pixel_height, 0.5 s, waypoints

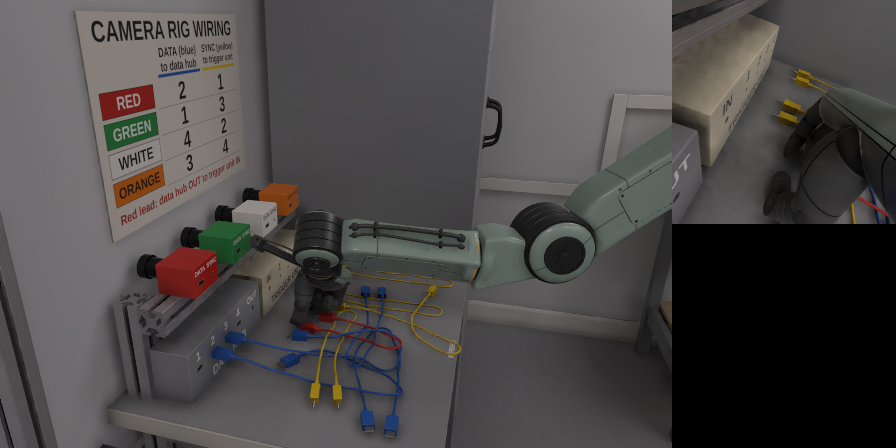R -57 511 855, -26 96 11, 38 0 92, 10, tips 23 36 129, 23 77 130, 8 52 89, -13 48 80. Camera 512, 0 36 93, 100 0 0

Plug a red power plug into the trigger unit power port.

R325319001503500500501t499501500i500500500m500500500r500500500
